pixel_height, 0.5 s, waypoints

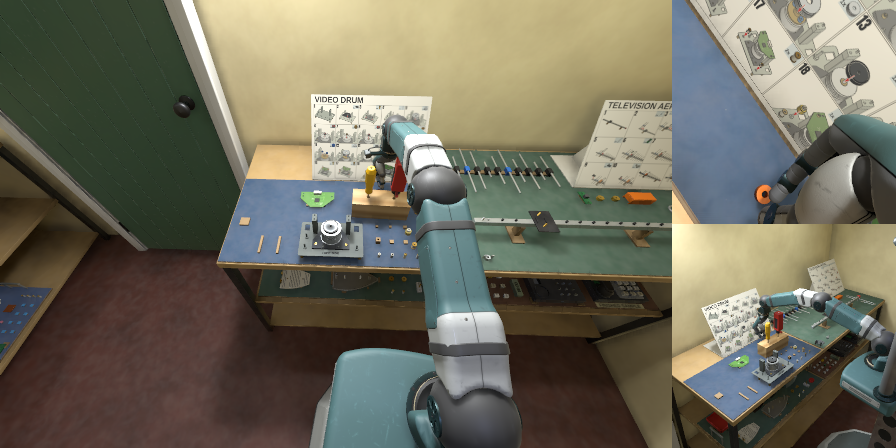R 162 684 696, 10 91 -41, -14 42 90, 0, tips 15 36 125, 16 57 126, 6 44 74. Base. Head 10 53. Camera 729, 0 80 60, 100 0 0

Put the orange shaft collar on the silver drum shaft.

R379188025500500500501t500500500i500500500m500500500 B500500500 E499500
